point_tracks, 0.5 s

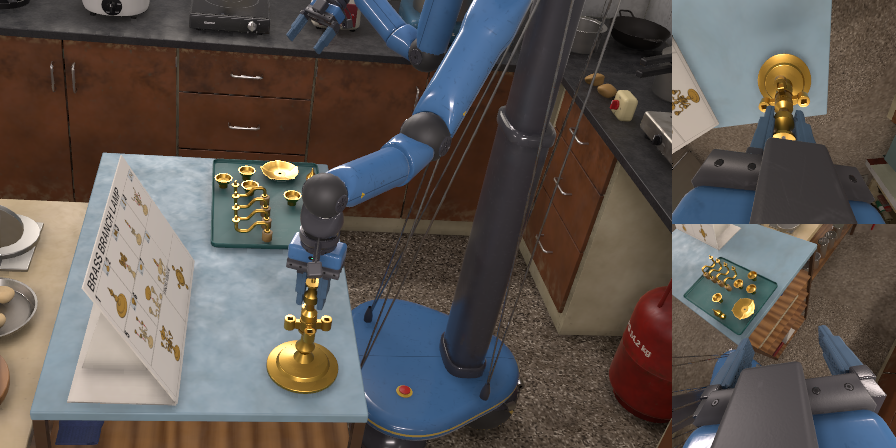R -85 -503 2242, -58 81 -11, -74 -45 50, 94. L -45 135 1480, -12 82 56, 96 23 -14, 28. Base. Camera 1126, 12 -82 -56
0: (329.2, 6.3, 2.255)
1: (319.0, 47.5, 2.213)
2: (289.4, 33.4, 2.270)
10: (317.3, 244.0, 1.413)
11: (322.9, 300.3, 1.477)
12: (297.9, 293.9, 1.484)
base: (0.000, 0.000, 0.000)

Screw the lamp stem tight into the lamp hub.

0: (329.2, 6.3, 2.255)
1: (319.1, 47.5, 2.213)
2: (289.4, 33.4, 2.271)
10: (317.5, 243.6, 1.412)
11: (326.6, 301.3, 1.475)
12: (293.9, 292.3, 1.484)
